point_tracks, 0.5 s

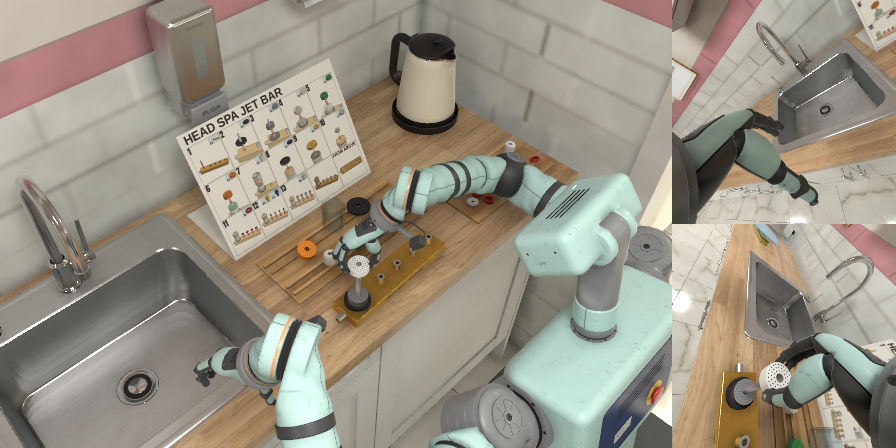R 42 78 1260, 2 69 73, -100 7 -4, 34, tips 13 15 105, 20 61 106, 5 61 105. L -139 234 940, 0 68 73, 93 27 -26, 81, tips 13 10 103, 18 -89 104, 3 -90 105. Base. Camera 1118, -1 -68 -73
0: (357.5, 220.8, 1.172)
1: (370.8, 262.7, 1.261)
2: (343.0, 264.8, 1.259)
3: (0.013, 0.015, 0.105)
4: (0.020, 0.061, 0.106)
5: (0.005, 0.061, 0.105)
10: (227.7, 340.3, 0.853)
11: (269.6, 398.6, 0.927)
12: (207.3, 374.7, 0.953)
13: (0.013, 0.010, 0.103)
14: (0.018, -0.089, 0.104)
15: (0.003, -0.090, 0.105)
base: (0.000, 0.000, 0.000)

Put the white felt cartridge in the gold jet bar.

0: (357.0, 231.9, 1.193)
1: (366.5, 272.6, 1.281)
2: (346.6, 274.2, 1.279)
3: (0.014, 0.029, 0.102)
4: (0.019, 0.054, 0.104)
5: (0.004, 0.054, 0.103)
10: (227.8, 340.3, 0.853)
11: (269.6, 398.6, 0.927)
12: (207.3, 374.8, 0.953)
